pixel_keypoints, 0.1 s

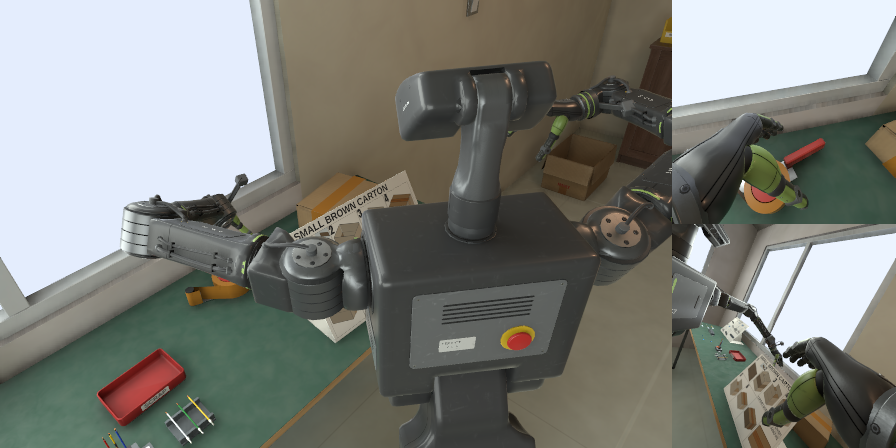R 429 -182 1077, -57 78 25, -81 -49 -32, 89, tips 15 -5 124, 21 99 126, 4 99 125, -13 99 122, -27 98 106. L -274 18 1322, 38 46 80, 79 28 -54, 96, tips 15 12 123, 21 -106 124, 3 -106 125, -13 -107 122, -27 -101 104. Base. Camera 942, -6 -81 -58

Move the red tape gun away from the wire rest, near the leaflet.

R723312500704399501669358499t500500501m500500500l500501499 L368479458410523456382502462t500500500i500500500m500501500l499497498 B500500500
